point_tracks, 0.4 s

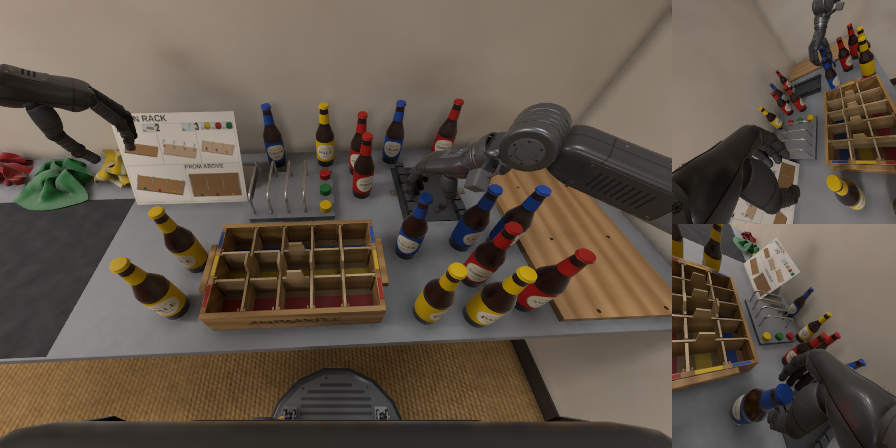R 190 -51 555, 0 61 79, -70 -56 44, 44, tips 15 18 124, 21 76 125, 4 76 125, -13 76 122, -28 79 109. L -379 -127 440, 7 57 82, -82 50 -28, 40, tips 15 -19 125, 21 -74 125, 4 -74 126, -13 -75 122, -28 -76 110. Base. Head 0 52. Camera 1417, 0 -61 -79
0: (443.0, 152.4, 0.460)
1: (437.8, 207.1, 0.541)
2: (412.2, 191.3, 0.569)
3: (0.015, 0.018, 0.124)
4: (0.021, 0.076, 0.125)
5: (0.004, 0.076, 0.125)
6: (-0.013, 0.076, 0.122)
7: (-0.028, 0.079, 0.109)
10: (36.9, 73.3, 0.342)
11: (89.4, 155.2, 0.432)
12: (127.3, 140.1, 0.448)
13: (0.015, -0.019, 0.125)
14: (0.021, -0.074, 0.125)
15: (0.004, -0.074, 0.126)
16: (-0.013, -0.075, 0.122)
17: (-0.028, -0.076, 0.110)
base: (0.000, 0.000, 0.000)
head: (0.001, 0.900)

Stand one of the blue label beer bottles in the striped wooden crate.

0: (442.2, 153.3, 0.461)
1: (435.5, 206.7, 0.544)
2: (413.2, 192.9, 0.568)
3: (0.015, 0.022, 0.124)
4: (0.021, 0.074, 0.125)
5: (0.004, 0.075, 0.125)
6: (-0.013, 0.071, 0.122)
7: (-0.028, 0.075, 0.109)
10: (36.9, 73.3, 0.342)
11: (89.4, 155.2, 0.431)
12: (127.4, 140.1, 0.448)
13: (0.015, -0.020, 0.125)
head: (-0.002, 0.900)
